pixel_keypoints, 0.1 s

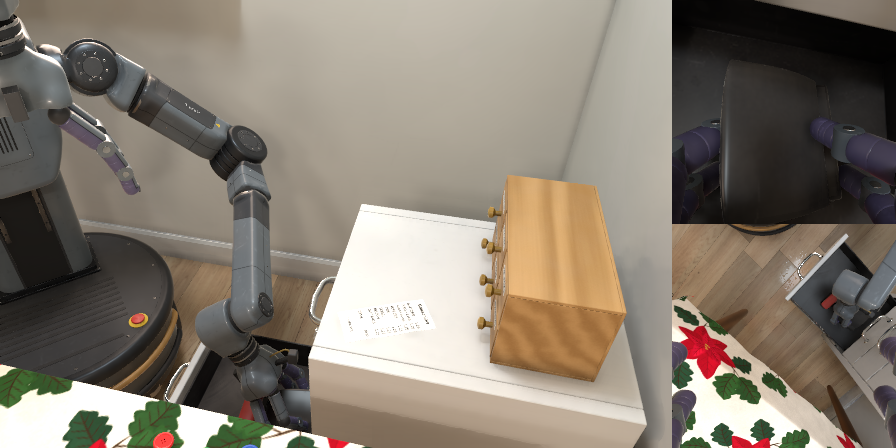R -342 -34 658, 0 79 62, 85 -32 41, 151, tips 22 -87 176, 22 87 176, -22 87 176, -22 -87 176. L -81 394 1125, 51 78 37, -14 50 -86, 36, tips 22 29 173, 22 -26 173, -22 -57 176, -22 54 176. Camera 1048, 0 -79 -62

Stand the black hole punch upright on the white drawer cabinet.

R182319500 L428725499458794508462774491t500483494i500530488m500545492r500453488
